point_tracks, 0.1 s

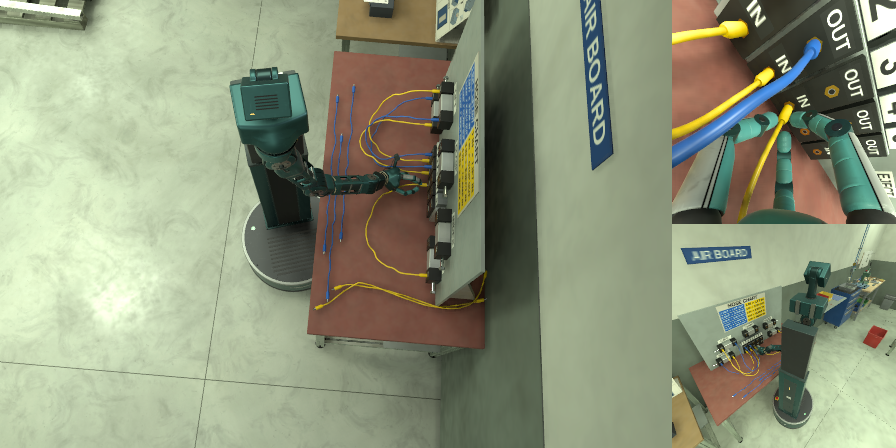R 339 -167 2238, 93 17 32, 12 70 -71, 18, tips 0 -17 152, 15 9 152, -15 9 153. Base. Camera 2122, 3 -30 -95
0: (390.1, 177.4, 2.199)
1: (414.8, 180.3, 2.252)
2: (416.8, 186.1, 2.225)
3: (0.000, -0.017, 0.152)
4: (0.015, 0.009, 0.152)
5: (-0.015, 0.009, 0.153)
base: (0.000, 0.000, 0.000)

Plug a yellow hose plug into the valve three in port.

0: (390.1, 177.4, 2.199)
1: (415.0, 180.9, 2.249)
2: (416.6, 185.5, 2.227)
3: (0.000, -0.013, 0.152)
4: (0.011, 0.007, 0.152)
5: (-0.010, 0.006, 0.153)
